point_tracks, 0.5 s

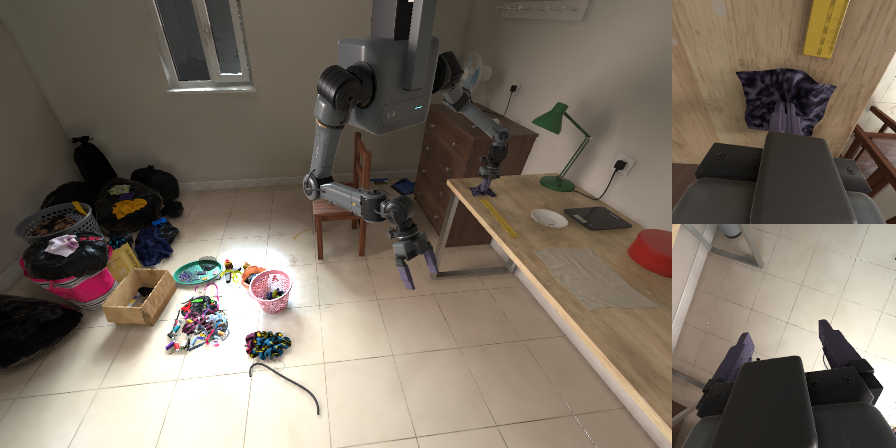R 249 153 835, 34 93 13, -80 36 -47, 94. L 800 -191 1553, 1 80 60, -100 0 1, 2. Base. Camera 1607, 0 -80 -60
0: (408.0, 237.6, 0.820)
1: (433.4, 267.3, 0.862)
2: (407.3, 284.9, 0.808)
10: (490.2, 167.3, 1.481)
11: (481.1, 187.7, 1.553)
12: (485.2, 187.7, 1.553)
base: (0.000, 0.000, 0.000)

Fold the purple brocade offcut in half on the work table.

0: (408.1, 237.6, 0.820)
1: (433.5, 267.3, 0.862)
2: (407.4, 284.9, 0.808)
10: (497.4, 154.5, 1.442)
11: (487.5, 176.0, 1.514)
12: (492.1, 176.0, 1.513)
